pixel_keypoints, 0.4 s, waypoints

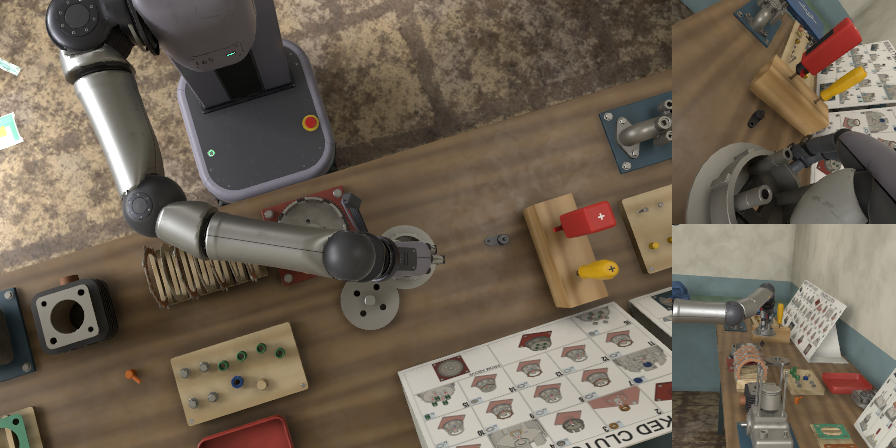R 115 52 985, 0 12 99, 100 1 0, 70, tips 13 -1 105, 20 82 106, 5 82 106, -8 36 47. Base. Camera 1122, 0 -11 -99

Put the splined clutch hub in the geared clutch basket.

R493501517471520513515505516t502533498i499482501m500484499r500500500 B500500500
